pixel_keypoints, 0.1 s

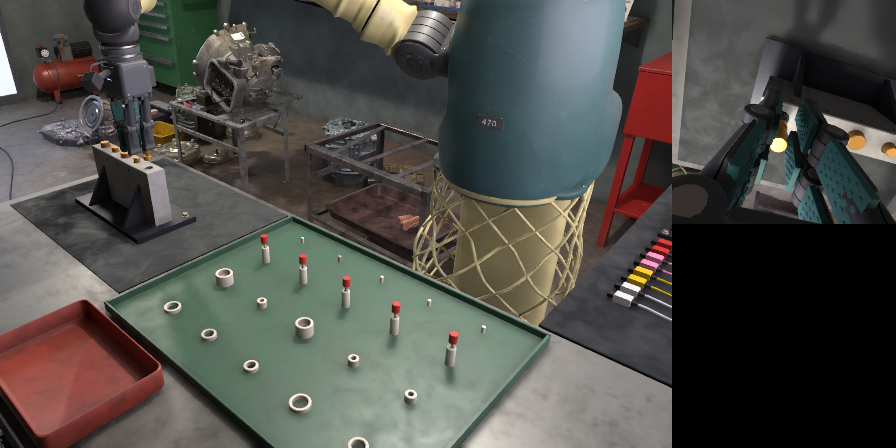R -365 -152 1000, 0 88 48, -74 -32 60, 14. Camera 522, 0 -88 -48

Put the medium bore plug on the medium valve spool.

R289280502305380503298375500
